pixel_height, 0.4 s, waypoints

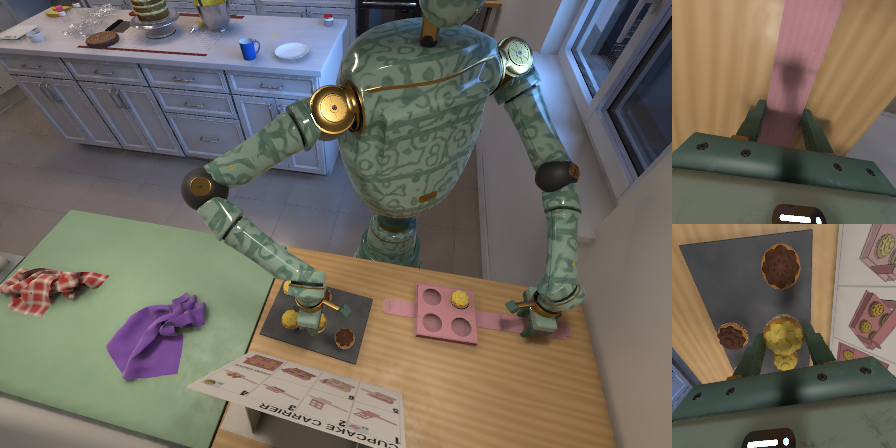R -88 843 335, 1 100 -1, -17 -1 -99, 53. L 494 928 350, 0 100 0, 16 0 99, 49. Base. Camera 940, -3 79 62, 100 4 0

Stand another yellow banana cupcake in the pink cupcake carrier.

R373315111500500500497 L523323013500500500490 B500500500
